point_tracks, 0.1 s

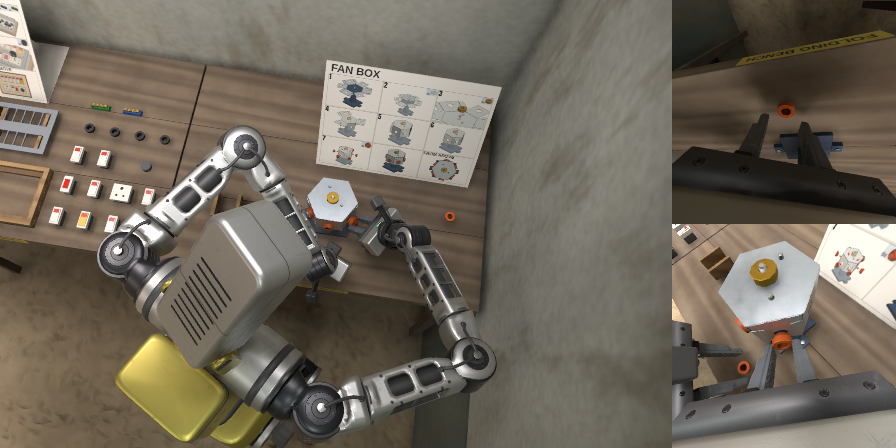R 54 2 1334, -54 -15 83, 63 -73 27, 24. L -7 86 1356, 17 -1 99, -84 -52 14, 42. Base. Camera 1353, 4 -32 -95
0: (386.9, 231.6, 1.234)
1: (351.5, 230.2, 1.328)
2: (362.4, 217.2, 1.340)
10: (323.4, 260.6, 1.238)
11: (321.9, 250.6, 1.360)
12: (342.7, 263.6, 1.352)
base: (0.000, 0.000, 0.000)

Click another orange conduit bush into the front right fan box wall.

0: (385.5, 230.5, 1.235)
1: (353.2, 225.7, 1.332)
2: (358.3, 219.7, 1.337)
10: (321.1, 265.0, 1.254)
11: (321.9, 251.7, 1.375)
12: (342.5, 264.6, 1.367)
